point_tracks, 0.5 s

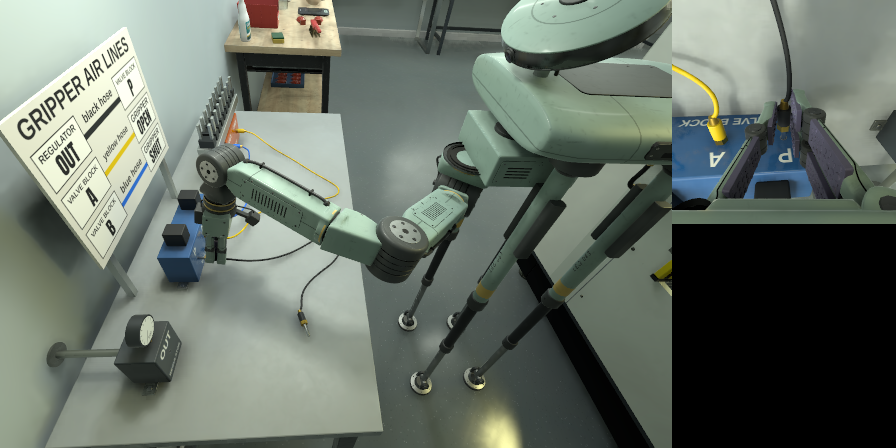R -282 70 779, -26 74 62, 8 66 -75, 14. Base. Camera 1536, 6 -70 -71
0: (218.1, 214.1, 0.704)
1: (217.3, 247.5, 0.791)
2: (214.6, 257.7, 0.766)
base: (0.000, 0.000, 0.000)

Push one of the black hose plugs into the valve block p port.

0: (206.5, 214.4, 0.703)
1: (205.9, 249.8, 0.784)
2: (204.1, 255.9, 0.769)
